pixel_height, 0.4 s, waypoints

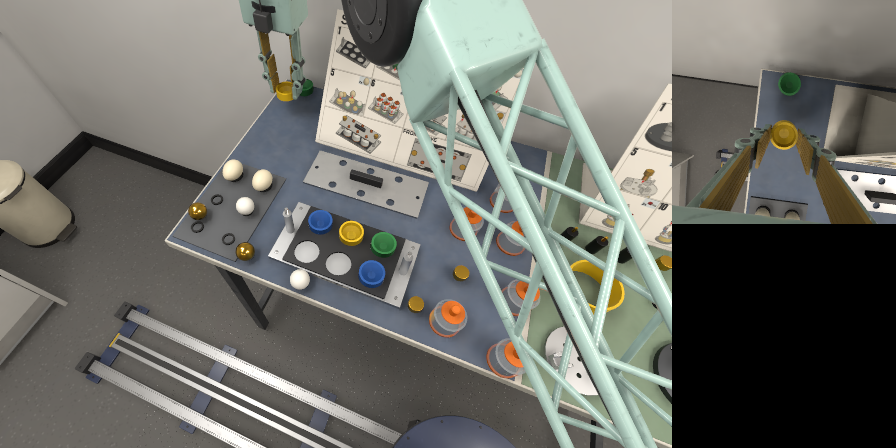R -130 589 769, -1 100 1, 92 1 -38, 50. Base. Camera 680, 0 86 52, 100 0 0

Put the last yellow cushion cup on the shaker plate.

R278101104500485499495 B500500500
